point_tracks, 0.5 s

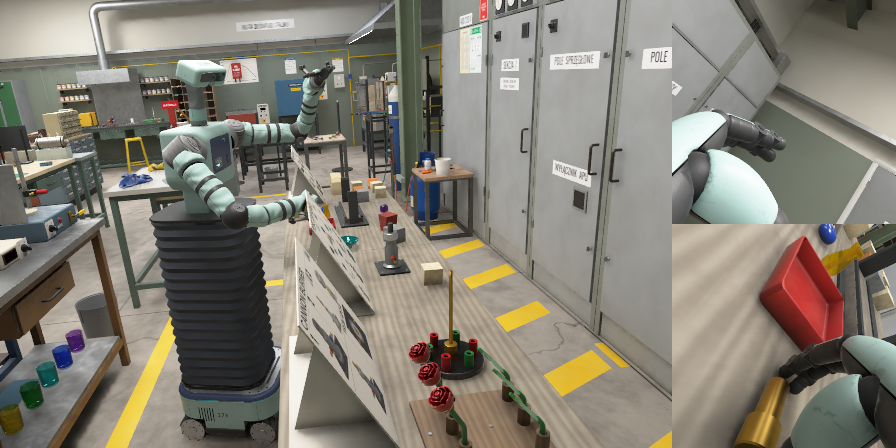R -53 58 1869, 28 92 26, 16 -31 94, 73, tips 13 -4 104, 20 84 105, 5 79 105. L -70 -564 1753, -33 23 -91, -87 29 39, 81, tips 13 10 103, 20 -89 104, 5 -89 105. Base. Camera 629, -8 -95 -30
0: (312.4, 209.4, 1.837)
1: (319.3, 242.0, 1.825)
2: (323.6, 233.9, 1.912)
3: (0.013, -0.004, 0.104)
4: (0.020, 0.084, 0.105)
5: (0.005, 0.079, 0.105)
10: (327.2, 71.8, 1.863)
11: (304.2, 75.3, 1.773)
12: (327.7, 64.0, 1.734)
13: (0.013, 0.010, 0.103)
14: (0.020, -0.089, 0.104)
15: (0.005, -0.089, 0.105)
base: (0.000, 0.000, 0.000)

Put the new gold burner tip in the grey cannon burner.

0: (312.3, 208.3, 1.836)
1: (319.2, 240.9, 1.824)
2: (323.5, 232.9, 1.910)
3: (0.013, -0.004, 0.105)
4: (0.021, 0.082, 0.105)
5: (0.005, 0.081, 0.105)
10: (327.2, 71.8, 1.863)
11: (304.2, 75.3, 1.773)
12: (327.7, 64.0, 1.733)
